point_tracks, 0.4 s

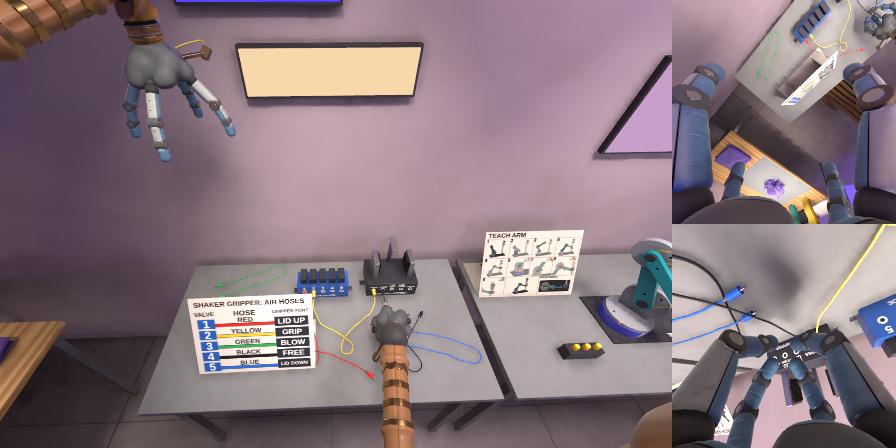R 204 361 1060, 16 16 97, -27 -94 20, 29, tips 0 -25 179, 25 0 179, 0 24 178, -24 0 179. L -361 -221 666, 0 72 69, 100 -2 3, 195, tips 0 110 179, 110 0 179, 0 -110 179, -110 0 179. Base. Camera 1110, 0 -72 -70
0: (390.3, 325.0, 0.943)
1: (391.2, 325.7, 1.055)
2: (387.2, 312.4, 1.065)
3: (0.000, -0.025, 0.179)
4: (0.025, 0.000, 0.179)
5: (0.000, 0.024, 0.178)
6: (-0.024, 0.000, 0.179)
10: (160.4, 74.2, 0.583)
11: (228.2, 128.7, 0.669)
12: (135.7, 130.1, 0.664)
13: (0.000, 0.110, 0.179)
14: (0.110, 0.000, 0.179)
15: (0.000, -0.110, 0.179)
16: (-0.110, 0.000, 0.179)
base: (0.000, 0.000, 0.000)

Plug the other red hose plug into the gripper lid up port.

0: (380.3, 333.0, 0.929)
1: (387.6, 336.9, 1.031)
2: (386.2, 322.6, 1.045)
3: (0.000, -0.025, 0.178)
4: (0.025, -0.001, 0.179)
6: (-0.024, 0.000, 0.178)
10: (160.5, 74.0, 0.583)
11: (228.3, 128.5, 0.669)
12: (135.8, 129.9, 0.663)
